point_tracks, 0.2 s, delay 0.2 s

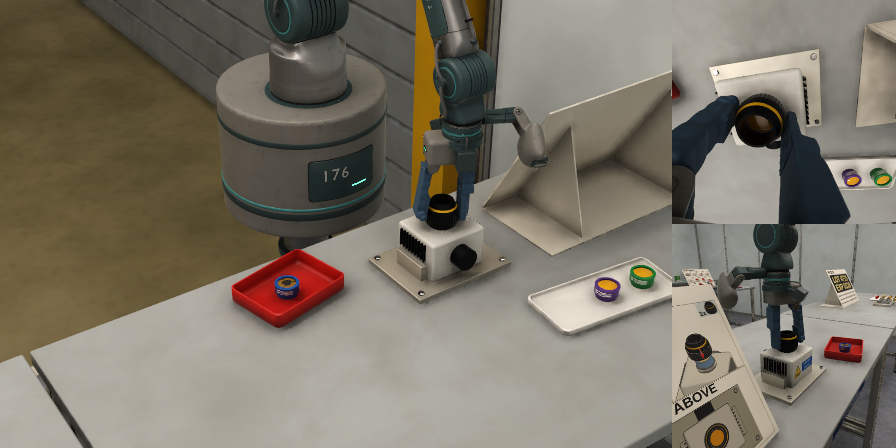R 207 -23 1831, 2 84 54, 99 -9 11, 55. Base. Camera 1082, -1 -84 -54
0: (459.8, 147.1, 1.766)
1: (435.1, 211.3, 1.826)
2: (478.1, 207.3, 1.835)
base: (0.000, 0.000, 0.000)

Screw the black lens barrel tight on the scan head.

0: (458.0, 150.2, 1.758)
1: (435.3, 211.1, 1.827)
2: (474.1, 213.9, 1.818)
